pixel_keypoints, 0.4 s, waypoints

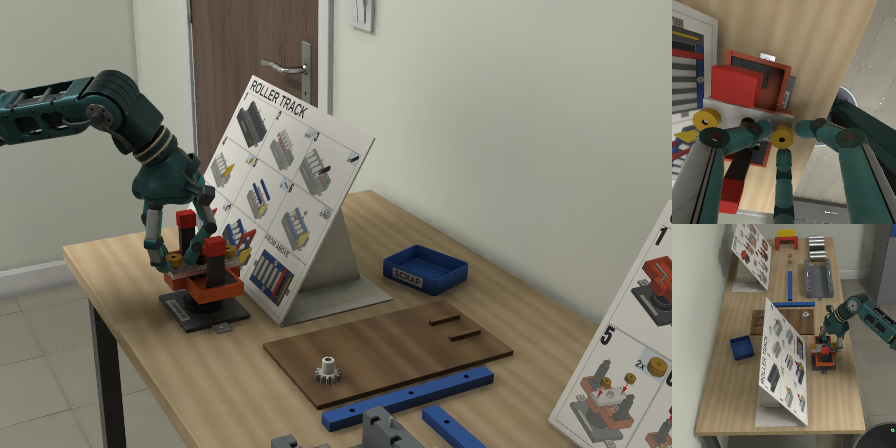R -235 46 1319, -2 92 38, -97 7 -22, 31, tips 0 -24 152, 20 12 152, -20 12 152. Base. Camera 646, 1 -92 -38

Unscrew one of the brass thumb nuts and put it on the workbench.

R333428501356548495318545506t500499500i501500500m500500500 B500500500
